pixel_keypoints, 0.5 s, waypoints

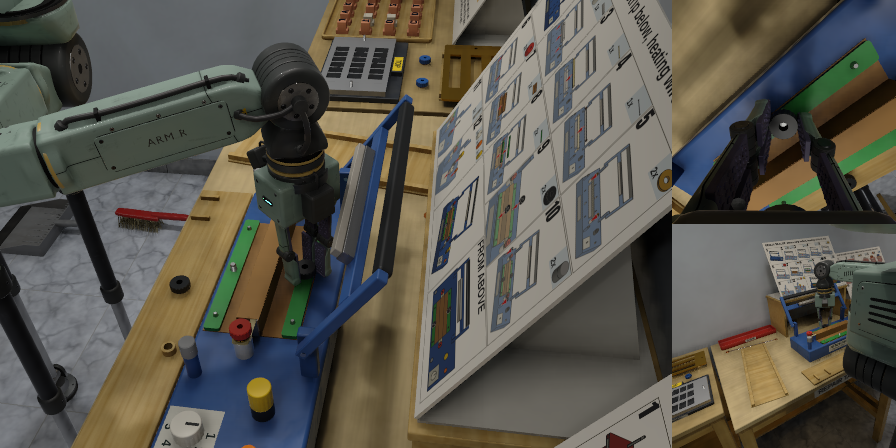R -39 49 836, 3 77 64, -76 43 -48, 25. Base. Camera 660, -4 -77 -64

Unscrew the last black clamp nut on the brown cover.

R461442500473551494462564506 B500500500
